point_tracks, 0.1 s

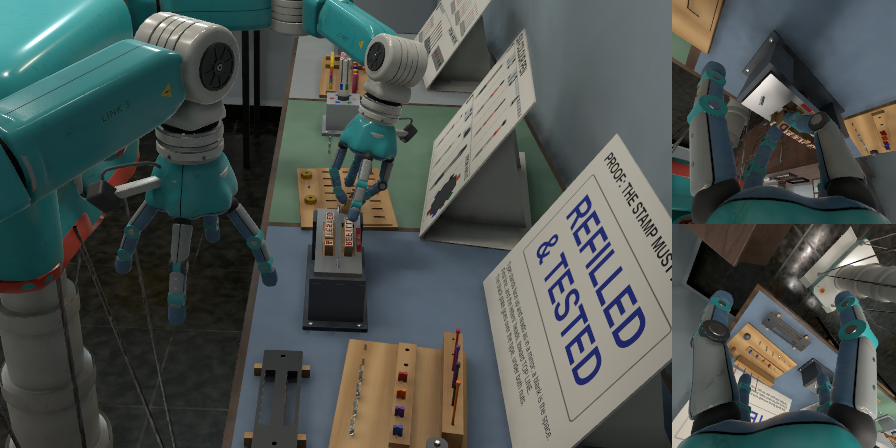R -138 44 781, -5 87 49, 9 -49 87, 126, tips 0 -73 123, 72 0 123, 0 72 123, -72 0 123. L 23 -40 1197, -29 90 33, 96 26 12, 7, tips 0 10 123, 79 0 121, 0 -10 123, -76 0 122. Base. Camera 678, 5 -87 -49
0: (189.9, 156.8, 0.722)
1: (175.7, 311.3, 0.717)
2: (211.6, 231.3, 0.844)
3: (0.000, -0.073, 0.123)
4: (0.072, 0.000, 0.123)
5: (0.000, 0.072, 0.123)
6: (-0.072, 0.000, 0.123)
10: (374.8, 121.9, 1.157)
11: (358.9, 199.2, 1.198)
12: (341.9, 194.4, 1.195)
13: (0.000, 0.010, 0.123)
14: (0.079, 0.000, 0.121)
15: (0.000, -0.010, 0.123)
16: (-0.076, 0.000, 0.122)
base: (0.000, 0.000, 0.000)

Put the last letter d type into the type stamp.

0: (189.7, 156.5, 0.722)
1: (175.5, 310.9, 0.717)
2: (211.4, 231.0, 0.845)
10: (374.1, 124.5, 1.157)
11: (356.4, 201.1, 1.198)
12: (343.7, 197.6, 1.195)
13: (0.000, 0.001, 0.117)
14: (0.078, 0.000, 0.121)
15: (0.000, 0.003, 0.116)
